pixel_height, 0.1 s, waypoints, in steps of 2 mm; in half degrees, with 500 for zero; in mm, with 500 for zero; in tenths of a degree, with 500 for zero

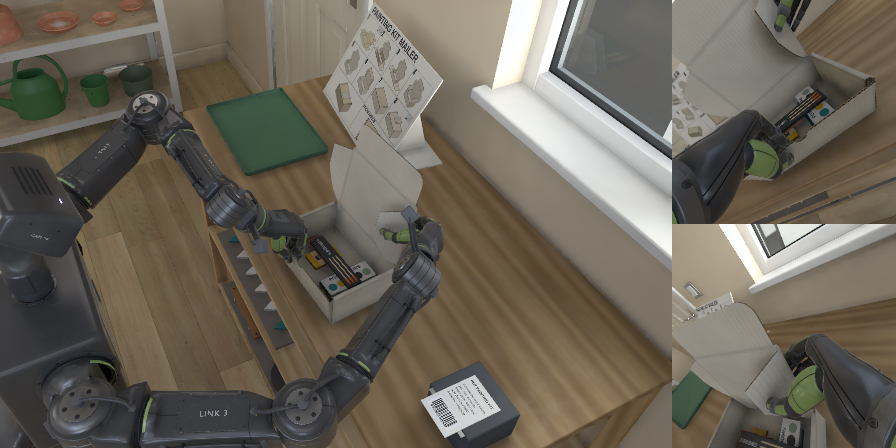R 152 876 867, -46 47 76, 87 8 48, 44, tips 15 7 124, 21 65 125, 4 67 125, -12 64 122, -27 68 109. L -71 984 879, 8 100 4, -88 9 -47, 0, tips 16 -39 124, 21 -50 125, 5 -50 124, -12 -49 121, -27 -48 109. Base. Camera 1843, 2 71 70, 100 -2 0

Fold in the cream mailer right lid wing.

R401226483500501500493t500502500i500493500m500495500r500492500l500493500 L291260422500500502500t505464480i497521489m500507497r501504498l501501500 B500500500
